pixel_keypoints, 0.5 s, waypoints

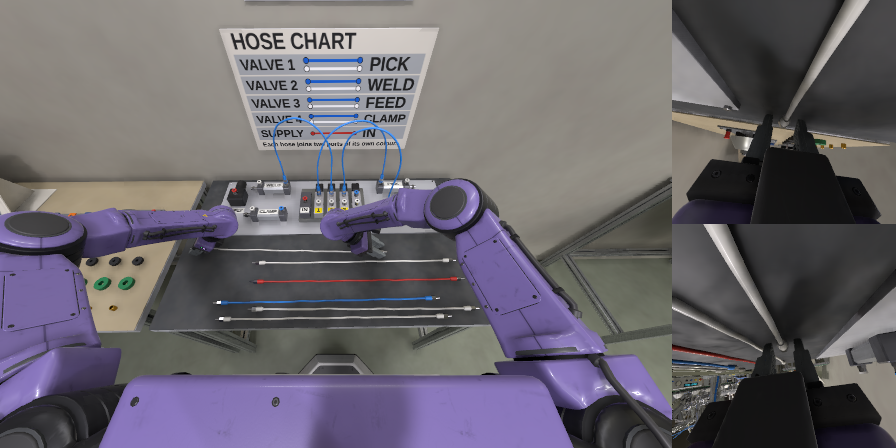R 147 88 756, 71 42 56, 2 -81 58, 28. L -474 78 763, -71 41 58, -1 81 -58, 32. Base. Head 0 54. Camera 684, 0 -58 -81

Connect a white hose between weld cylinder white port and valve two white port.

R519517502542542513542534492 L375514502360537515363530490 E499500
